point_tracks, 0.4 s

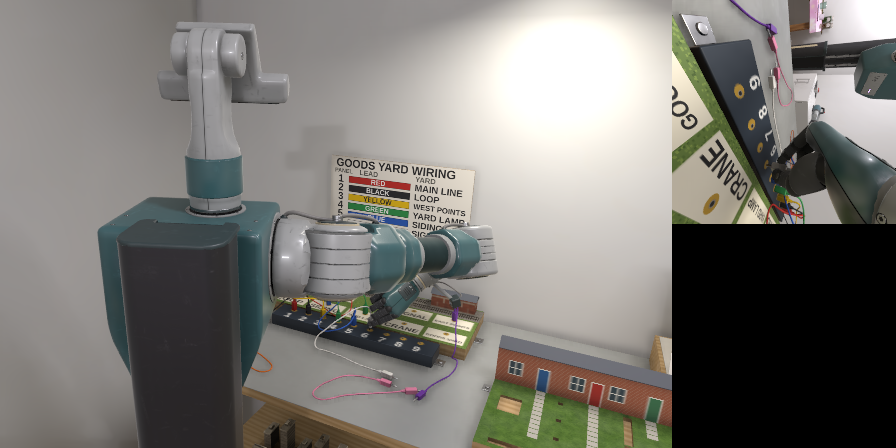R 92 241 1287, -67 55 50, -41 29 -87, 1, tips 16 35 125, 16 57 126, 7 45 63, -10 43 56, -22 41 51. Camera 675, 2 -95 -30
0: (408.1, 296.8, 1.227)
1: (373.6, 317.8, 1.296)
2: (370.7, 321.6, 1.278)
3: (0.016, 0.035, 0.125)
4: (0.016, 0.057, 0.126)
5: (0.007, 0.045, 0.063)
6: (-0.010, 0.043, 0.056)
7: (-0.022, 0.041, 0.051)

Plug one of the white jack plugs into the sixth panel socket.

0: (408.1, 300.1, 1.230)
1: (373.7, 321.0, 1.299)
2: (370.9, 324.7, 1.281)
3: (0.020, 0.058, 0.115)
4: (0.021, 0.031, 0.113)
5: (0.007, 0.044, 0.063)
7: (-0.021, 0.041, 0.052)
